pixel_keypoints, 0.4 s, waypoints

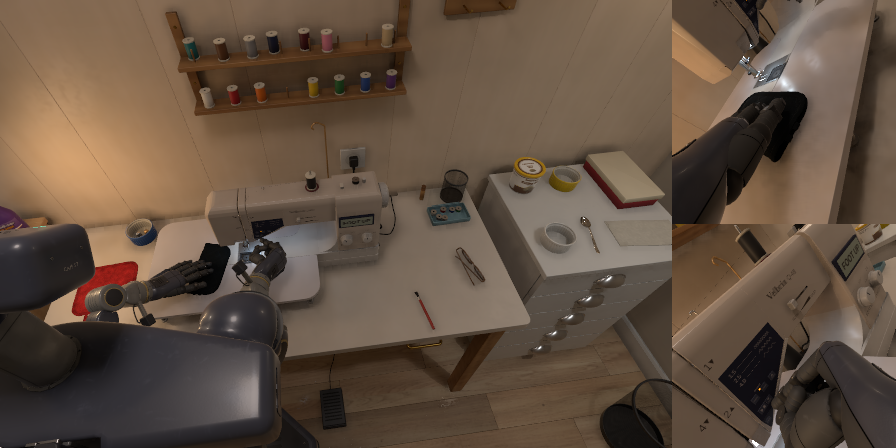R -208 51 1055, -45 -49 75, 88 -39 27, 0, tips 21 44 80, 17 48 125, 6 43 75, -10 40 66, -23 39 60. L -437 211 1089, 11 50 86, -64 69 -32, 30, tips 56 -104 74, 27 -144 96, 4 -154 100, -18 -145 97, -39 -123 85. Base. Camera 1749, -4 -64 -77

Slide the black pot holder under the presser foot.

R440562500t500500500i500500500m500500501r500500500l500500500 L337583502351615502361598500t500500500i500501502m502505506r499501500l500500500 B500500500
